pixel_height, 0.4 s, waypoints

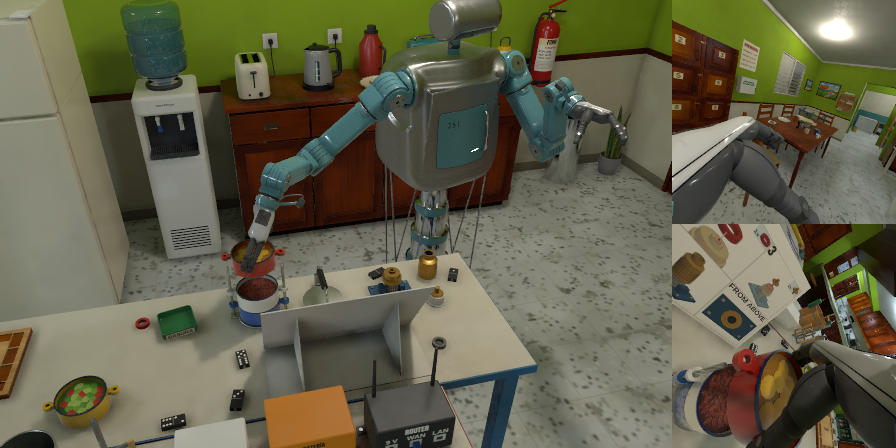R -241 878 1201, -34 94 7, -16 2 -99, 96, tips 17 -17 120, 21 111 120, 4 110 124. L 724 639 1393, -18 50 -85, -95 14 29, 96, tips 15 12 123, 21 -106 124, 4 -106 125. Base. Camera 1097, -1 54 84, 100 2 0

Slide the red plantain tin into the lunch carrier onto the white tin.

R254264183499500501500t497527504i498471506m501474502 L599139458
